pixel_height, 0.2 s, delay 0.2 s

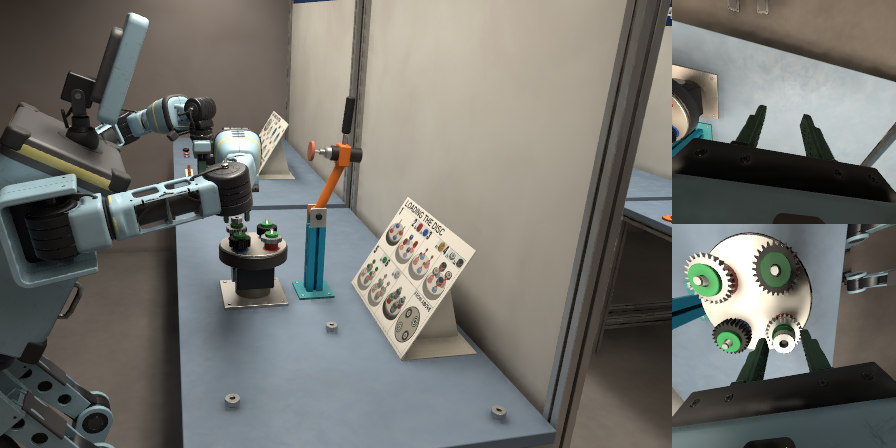R -238 506 1502, 1 100 1, -93 1 -37, 45. L -380 465 1729, 1 100 0, -27 1 96, 48. Base. Camera 719, 2 32 95, 100 -6 0

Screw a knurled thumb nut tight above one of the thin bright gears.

R236216213500483500500
